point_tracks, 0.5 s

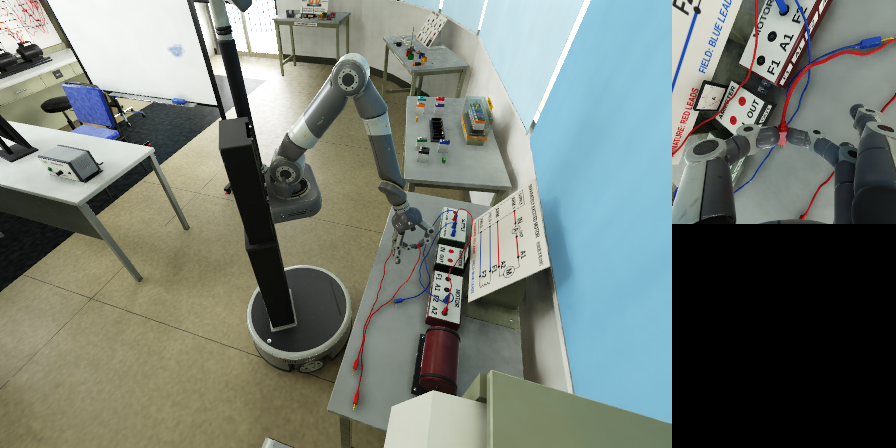R 322 88 1250, 43 82 38, -90 39 18, 6, tips 0 -17 157, 30 95 177, 0 12 160, -30 95 177. Base. Camera 1062, -3 -71 -70
0: (406.6, 220.3, 1.205)
1: (420.6, 244.2, 1.248)
2: (414.2, 246.8, 1.252)
3: (0.000, -0.017, 0.157)
4: (0.030, 0.095, 0.177)
5: (0.000, 0.012, 0.160)
6: (-0.030, 0.095, 0.177)
base: (0.000, 0.000, 0.000)

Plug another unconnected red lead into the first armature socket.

0: (415.6, 226.6, 1.179)
1: (432.3, 253.1, 1.194)
2: (427.8, 255.8, 1.193)
3: (0.000, -0.005, 0.150)
4: (0.030, 0.094, 0.176)
5: (0.000, -0.009, 0.147)
